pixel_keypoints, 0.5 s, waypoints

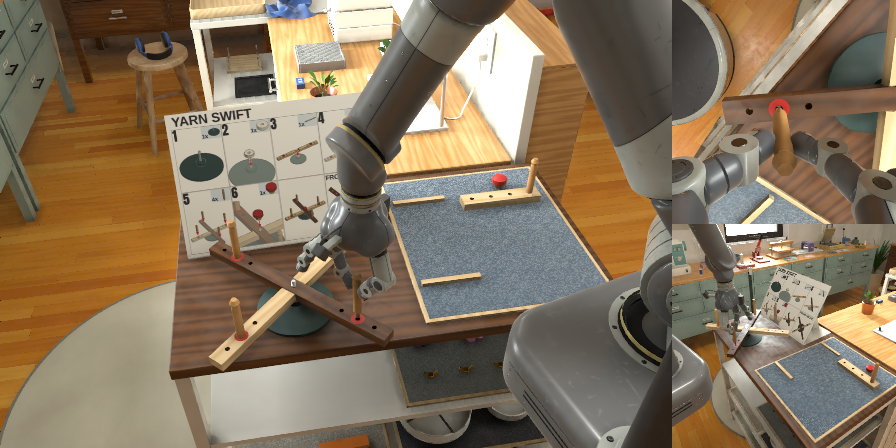R 35 98 1032, -1 75 66, -73 -46 51, 9, tips 0 -18 175, 30 98 175, 0 14 178, -30 98 175. Base. Camera 885, -4 -77 -64

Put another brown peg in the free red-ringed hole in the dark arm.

R522518514524601515515591510t500511496i500500500m500483493r500500500 B500500500
